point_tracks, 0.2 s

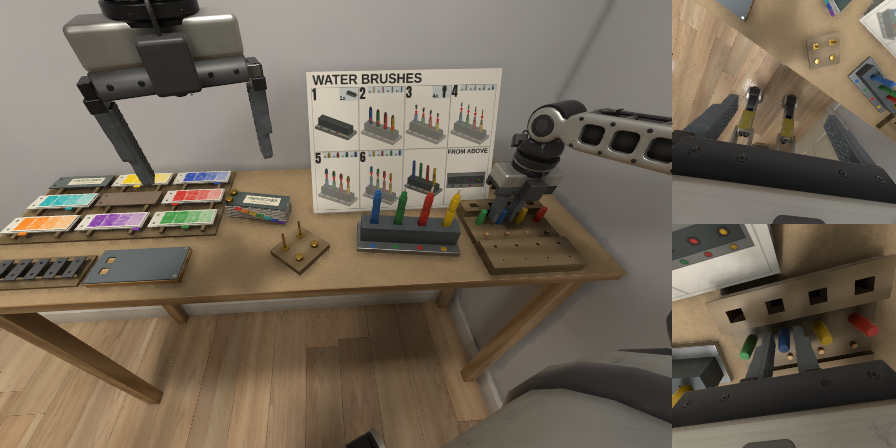R 359 -19 600, 0 71 71, 100 -4 5, 24. L -135 -71 291, 0 71 71, 91 -29 29, 110. Camera 448, 0 -71 -71
0: (528.4, 167.1, 0.515)
1: (490.8, 214.6, 0.599)
2: (510.7, 213.7, 0.601)
10: (154.6, 14.6, 0.207)
11: (267.8, 143.2, 0.310)
12: (138.0, 170.4, 0.273)

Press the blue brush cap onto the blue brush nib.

0: (528.5, 167.2, 0.515)
1: (496.3, 214.3, 0.599)
2: (505.4, 214.0, 0.600)
10: (154.9, 14.5, 0.207)
11: (268.0, 143.1, 0.310)
12: (138.2, 170.4, 0.273)
